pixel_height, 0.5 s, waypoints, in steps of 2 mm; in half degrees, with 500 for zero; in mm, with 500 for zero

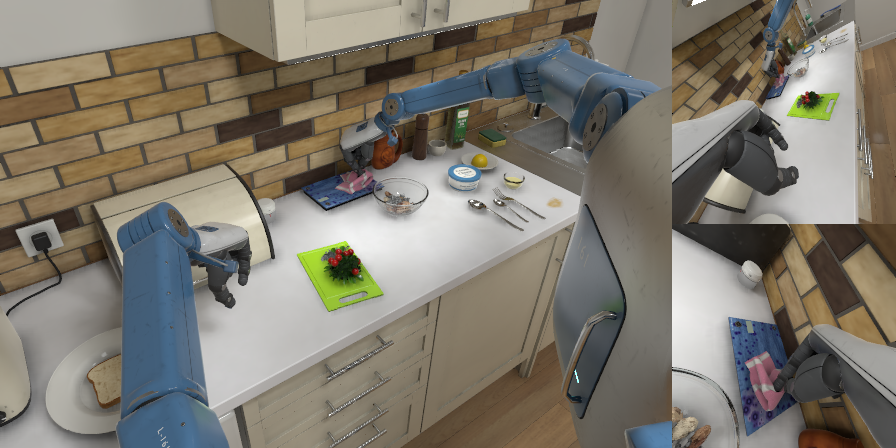R 58 786 1413, 3 98 20, -98 -1 20, 0, tips 7 69 172, 27 55 172, 9 65 88, -14 62 79, -32 60 72. L -209 660 720, 4 99 10, -29 11 -95, 20, tips 21 -37 177, 22 -96 178, 9 -62 105, -14 -57 94, -30 -55 85. Camera 1765, -1 58 82, 100 2 0

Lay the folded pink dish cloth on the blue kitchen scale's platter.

R357170490500500500518t515468504i494543506m500497515r500496514l501496509 L235287553500500500499t500500500i500500500m500500500r500500500l500499500
